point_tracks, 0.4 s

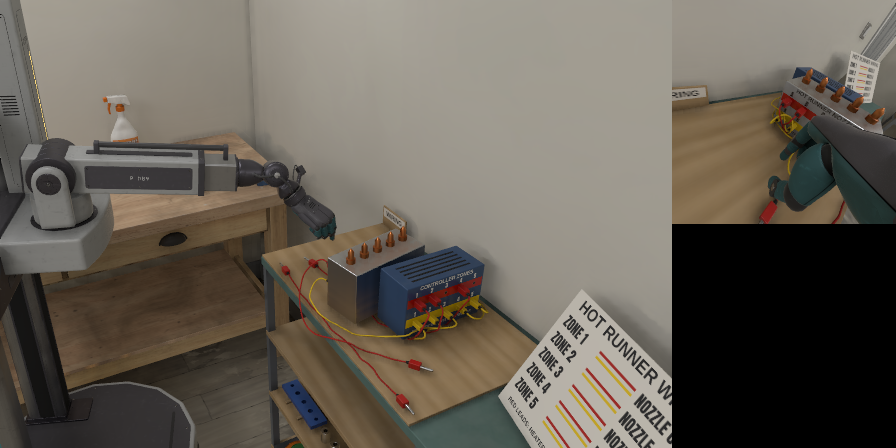R -29 29 1858, 15 71 69, 85 27 -46, 11, tips 15 27 122, 15 69 123, 6 37 87, -8 31 78, -18 33 70. Base. Camera 1884, 1 -88 -48
0: (317.1, 201.8, 1.775)
1: (319.8, 231.9, 1.865)
2: (329.1, 234.9, 1.851)
3: (0.015, 0.027, 0.122)
4: (0.015, 0.069, 0.123)
5: (0.006, 0.037, 0.087)
6: (-0.008, 0.031, 0.078)
7: (-0.018, 0.033, 0.070)
base: (0.000, 0.000, 0.000)

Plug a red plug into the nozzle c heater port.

0: (316.9, 206.6, 1.777)
1: (315.3, 236.3, 1.867)
2: (325.9, 237.9, 1.860)
5: (0.006, 0.036, 0.086)
6: (-0.008, 0.031, 0.077)
